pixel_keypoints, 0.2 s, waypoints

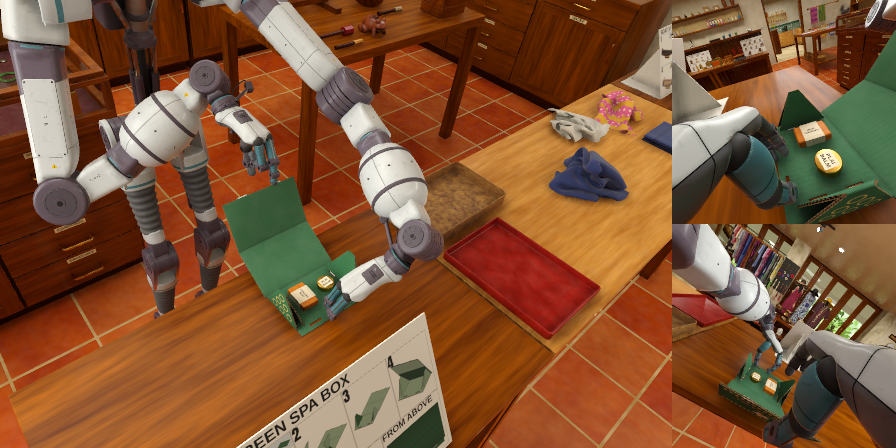R -180 -123 1212, 14 88 46, 64 28 -72, 56, tips 23 3 153, 22 105 154, 8 54 93. L 16 186 1192, -33 55 77, 72 -38 58, 45, tips 21 -25 154, 30 -90 155, 6 -91 154. Base. Camera 968, 9 -73 -68

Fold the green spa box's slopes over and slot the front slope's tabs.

R417354500418419502435430498t503494500i502510501m499502515 L523583509515606510494627507t499501500i500500500m500499501 B500500500
